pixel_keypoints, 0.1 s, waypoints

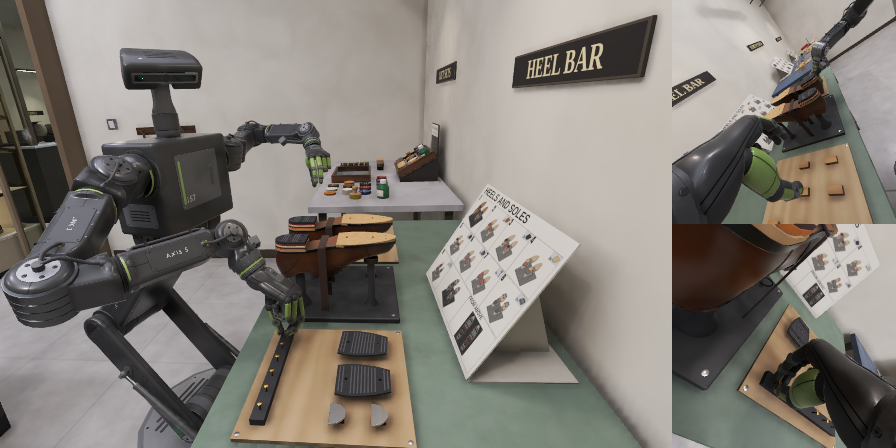R -107 220 753, 2 99 13, 99 -1 -10, 2, tips 15 38 124, 23 55 125, 7 55 125, -10 40 64, -21 39 58. L -68 -145 1225, 13 99 -1, -22 4 97, 67, tips 15 -6 124, 24 -88 126, 7 -87 126, -10 -41 66, -22 -39 59. Base. Camera 1285, -4 -95 -32

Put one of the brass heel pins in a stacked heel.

R444536481442621482451621482t500501500i500498500m500499500r500500501l500500500 L475384499477437496482433504t500499500i500500500m500500500r500500500l500500499 B500500500
